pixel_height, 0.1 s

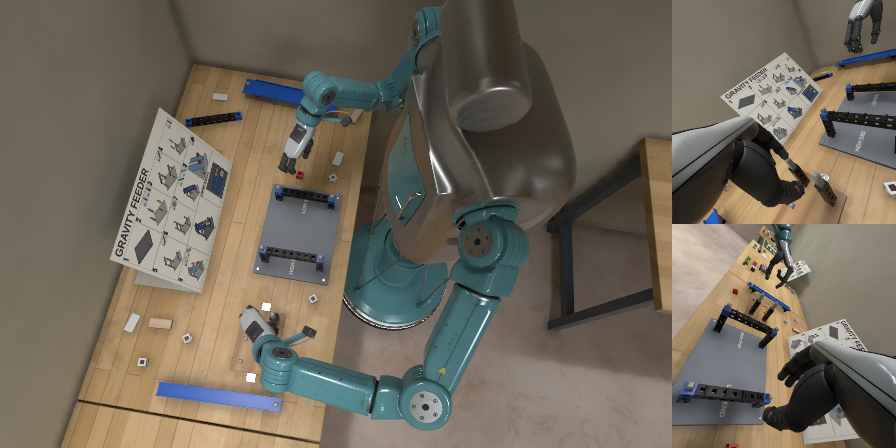R -49 1083 592, 0 100 0, -63 0 -78, 41, tips 15 18 124, 21 75 125, 4 75 125. L -119 1097 172, 10 97 23, 78 7 -62, 23, tips 15 -20 124, 15 -73 126, 7 -44 74. Base. Camera 1282, 4 93 36, 100 -5 0

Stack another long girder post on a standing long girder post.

R298162198500500500499t500500500i500500500m500499500 L264319178506486495501t500500500i500500500m500500500 B500500500
